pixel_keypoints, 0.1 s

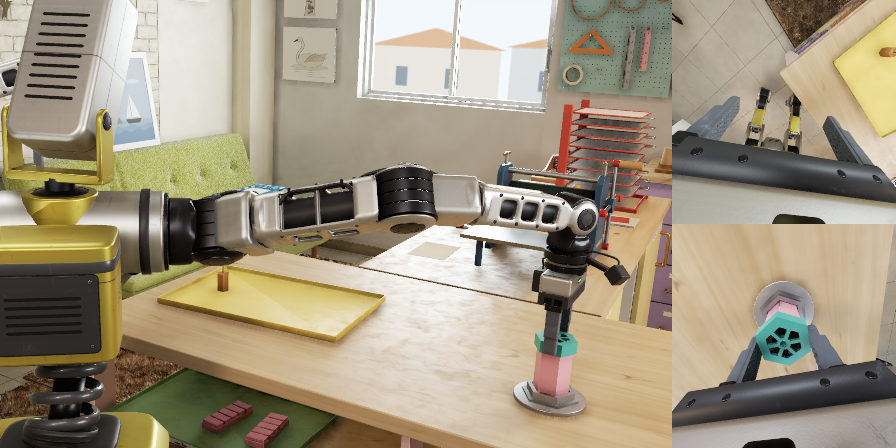R 354 187 1193, -5 97 25, -51 19 -84, 58. L -499 -100 1410, -4 97 25, 98 -1 19, 110. Base. Camera 569, 4 -97 -25

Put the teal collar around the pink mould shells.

R726568501722664498711684503 L236326500
